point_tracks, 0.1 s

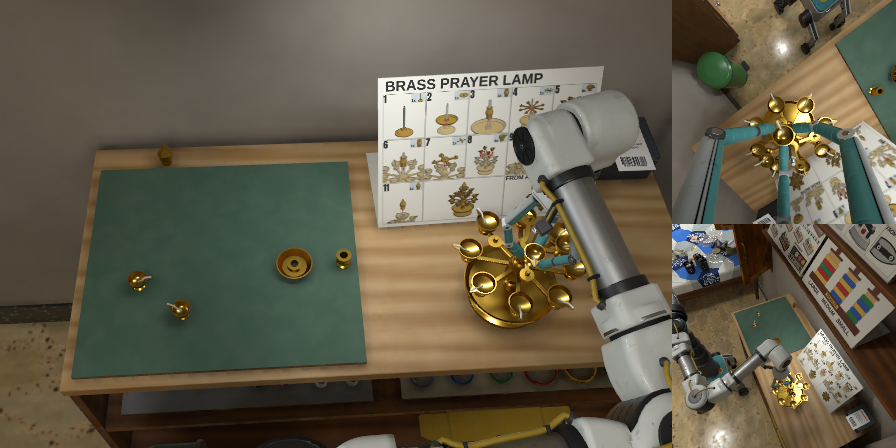R 309 44 1108, -3 56 83, -46 -74 48, 28, tips 0 -21 199, 18 10 199, -18 10 199. Base. Camera 1183, 3 -55 -83
0: (555.7, 206.5, 1.009)
1: (543.1, 263.0, 1.096)
2: (524.5, 239.3, 1.120)
3: (0.000, -0.021, 0.199)
4: (0.018, 0.010, 0.199)
5: (-0.018, 0.010, 0.199)
base: (0.000, 0.000, 0.000)

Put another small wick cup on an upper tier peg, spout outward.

0: (557.8, 208.6, 1.013)
1: (542.6, 261.0, 1.104)
2: (529.8, 244.6, 1.120)
3: (0.000, -0.017, 0.198)
4: (0.013, 0.007, 0.197)
5: (-0.014, 0.007, 0.198)
